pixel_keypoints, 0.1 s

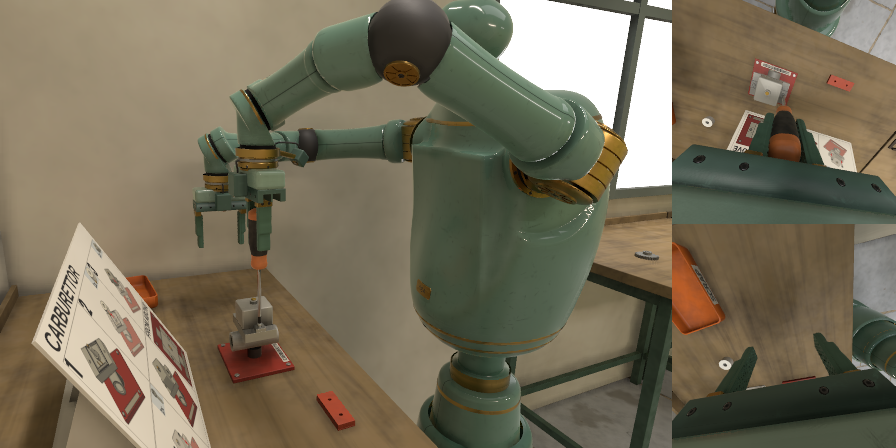R -262 37 1045, -3 97 24, 90 -7 43, 80. L -127 27 756, -3 97 23, 51 21 -83, 29. Base. Camera 444, 3 -97 -23

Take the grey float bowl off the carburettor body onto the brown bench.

R385445494 L422404496425515513420510481 B500500500
